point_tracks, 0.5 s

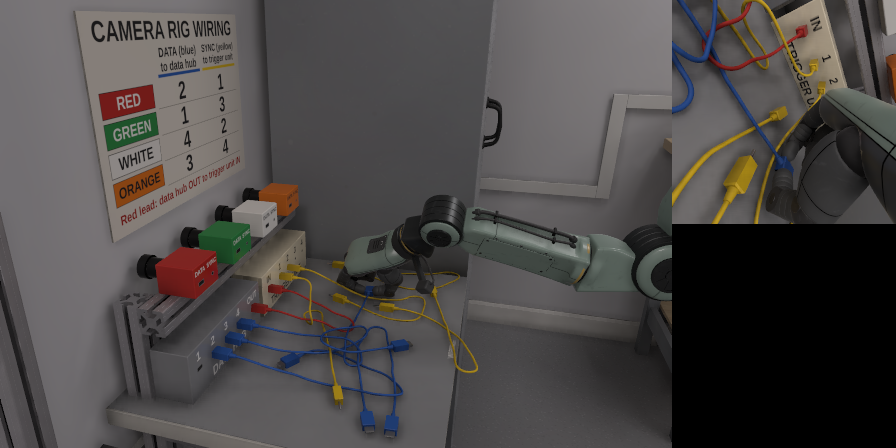R 66 137 1063, 6 63 77, -97 -15 20, 3, tips 22 39 128, 24 70 131, 8 53 80, -13 49 71. Camera 512, 0 -93 -36
0: (367.0, 256.1, 0.970)
1: (373.4, 291.8, 1.061)
2: (362.0, 289.8, 1.065)
3: (0.022, 0.039, 0.128)
4: (0.024, 0.070, 0.131)
5: (0.008, 0.053, 0.080)
6: (-0.013, 0.049, 0.071)

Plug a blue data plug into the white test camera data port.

0: (367.9, 237.4, 0.951)
1: (370.8, 274.9, 1.043)
2: (360.8, 273.6, 1.045)
3: (0.023, 0.050, 0.124)
4: (0.026, 0.060, 0.126)
5: (0.008, 0.054, 0.076)
6: (-0.013, 0.052, 0.067)
